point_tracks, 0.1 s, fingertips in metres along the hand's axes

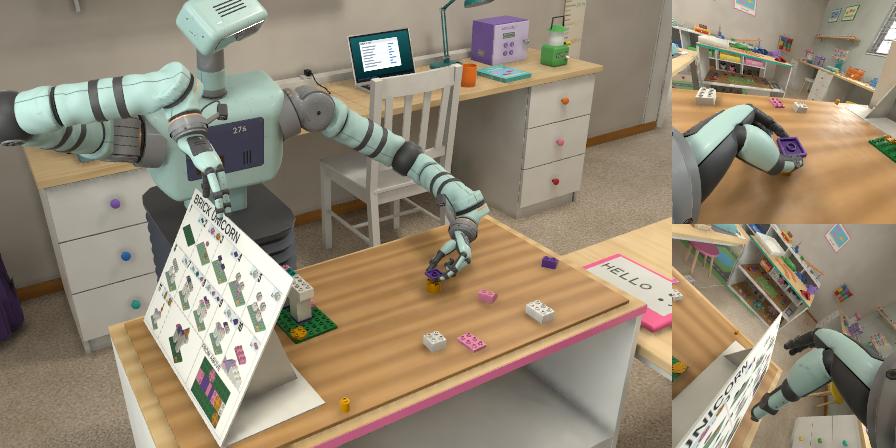R -205 -38 1133, 5 90 43, 47 36 -81, 81, tips 13 -10 103, 18 89 104, 3 89 105. L 217 105 1440, -75 65 -13, -46 -38 80, 16, tips 13 -20 105, 13 -60 105, 5 -37 56. Base. Camera 797, -4 -89 -45
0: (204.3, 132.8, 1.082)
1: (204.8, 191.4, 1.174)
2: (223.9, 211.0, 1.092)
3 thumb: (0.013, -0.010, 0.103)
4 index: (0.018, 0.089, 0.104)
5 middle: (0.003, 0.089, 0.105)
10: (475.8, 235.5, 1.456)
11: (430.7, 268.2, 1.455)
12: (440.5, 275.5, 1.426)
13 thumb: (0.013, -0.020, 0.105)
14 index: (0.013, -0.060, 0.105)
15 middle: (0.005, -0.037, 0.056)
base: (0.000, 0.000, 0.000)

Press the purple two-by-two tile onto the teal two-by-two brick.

0: (204.2, 132.8, 1.082)
1: (204.7, 191.5, 1.174)
2: (223.7, 211.0, 1.092)
10: (476.1, 232.5, 1.453)
11: (432.9, 266.7, 1.446)
12: (438.7, 271.0, 1.429)
13 thumb: (0.013, -0.026, 0.104)
14 index: (0.013, -0.054, 0.104)
